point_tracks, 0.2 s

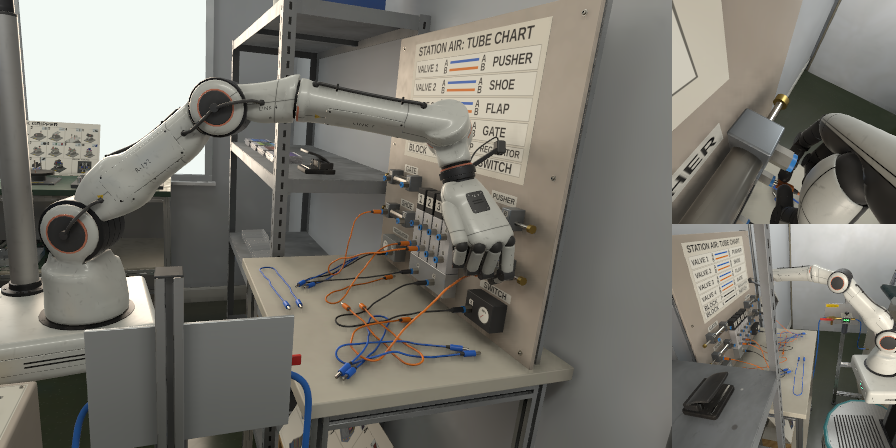R 279 100 902, 5 82 57, 31 53 -79, 0, tips 23 54 154, 29 79 157, 9 64 89, -15 62 79, -31 59 72. Base. Camera 1311, 8 -97 -24
0: (487.1, 223.9, 0.834)
1: (475.9, 271.6, 0.910)
2: (481.6, 278.0, 0.894)
3: (0.023, 0.054, 0.154)
4: (0.029, 0.079, 0.157)
5: (0.009, 0.064, 0.089)
6: (-0.015, 0.062, 0.079)
7: (-0.031, 0.059, 0.072)
base: (0.000, 0.000, 0.000)

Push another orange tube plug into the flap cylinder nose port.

0: (490.5, 222.8, 0.839)
1: (479.0, 270.4, 0.915)
2: (484.9, 276.6, 0.899)
3: (0.027, 0.071, 0.145)
4: (0.029, 0.060, 0.146)
6: (-0.014, 0.061, 0.079)
base: (0.000, 0.000, 0.001)
